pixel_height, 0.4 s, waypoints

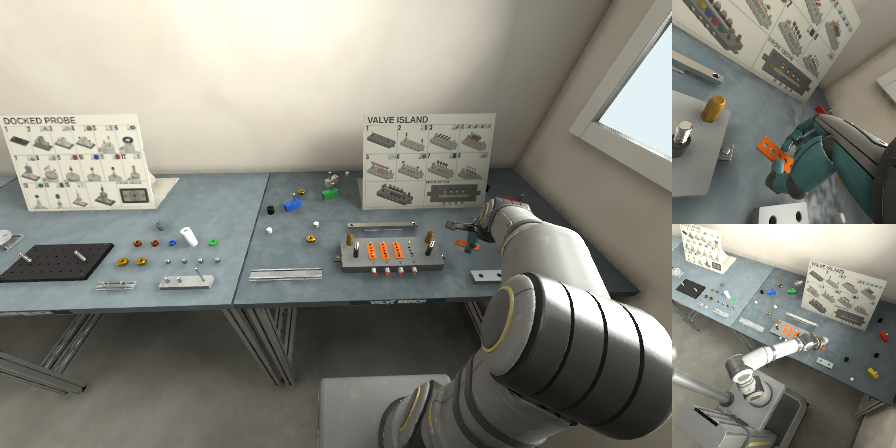R 349 490 425, 0 100 -1, 50 1 86, 8, tips 15 24 91, 15 52 91, 5 37 55. Base. Camera 551, 0 69 72, 100 0 0

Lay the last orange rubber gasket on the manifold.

R452237103501411501492t500503498i500497499m500500500
